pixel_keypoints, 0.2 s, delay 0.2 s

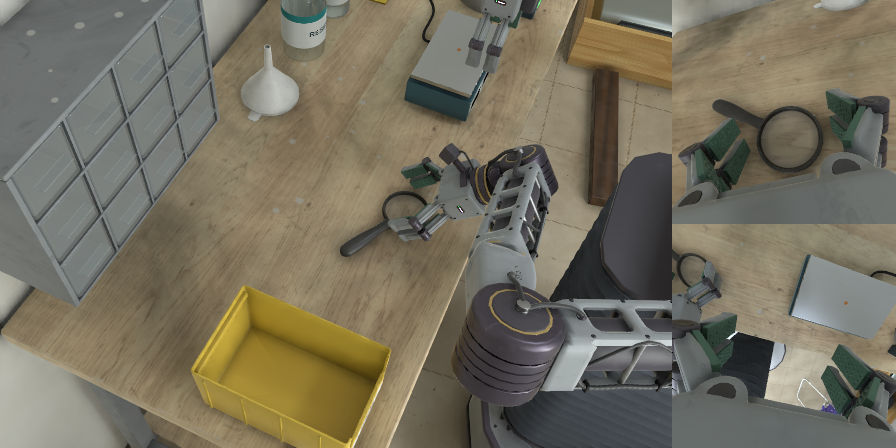R 264 -304 1212, -3 56 83, 42 -74 52, 112. L 119 -36 1249, -79 18 59, 24 -80 55, 104. Camera 1920, 4 -56 -83

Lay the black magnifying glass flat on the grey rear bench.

R670147500642268500666197500 L636423466580406469567490467
